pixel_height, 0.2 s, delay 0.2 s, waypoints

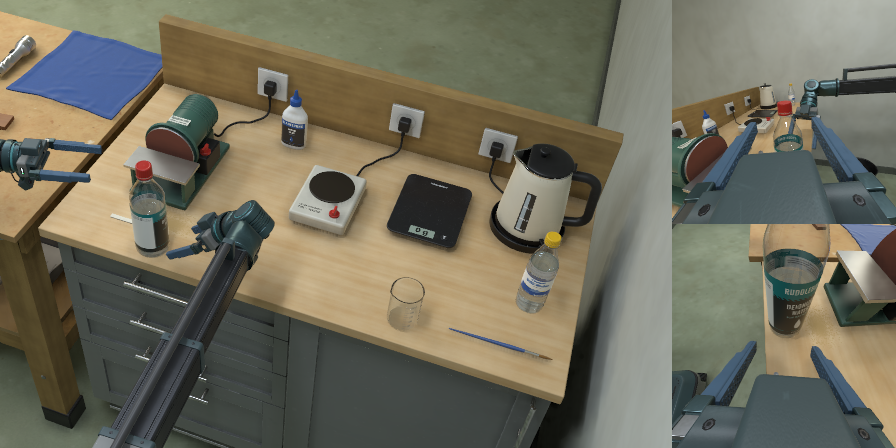R -229 1323 1245, -65 67 36, 49 0 87, 80. L -424 1161 1302, 100 -1 -6, -6 0 -100, 80. Camera 1397, 5 71 71, 100 -8 0

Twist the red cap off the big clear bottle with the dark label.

R162229074 L089162236500500500500
